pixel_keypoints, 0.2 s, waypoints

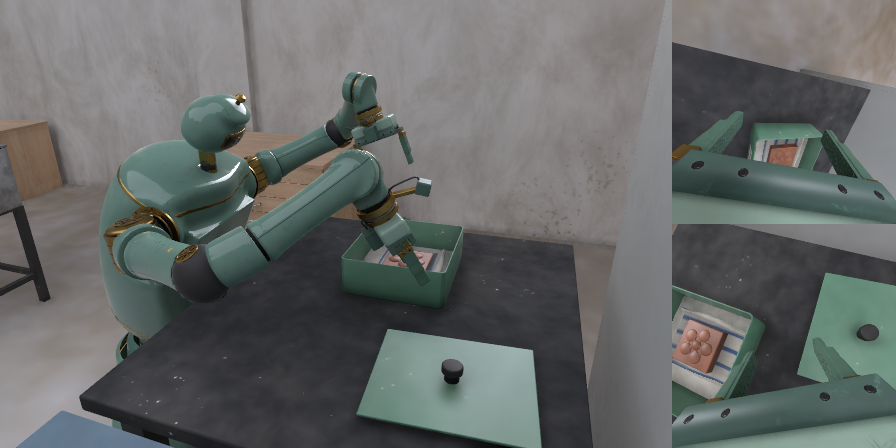R 139 76 886, 51 75 42, 19 37 -91, 78. L 137 -152 1287, 37 90 22, 85 -24 -48, 109. Base. Camera 546, -3 -92 -38

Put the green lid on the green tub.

R546499474575559468587600462 L535347500
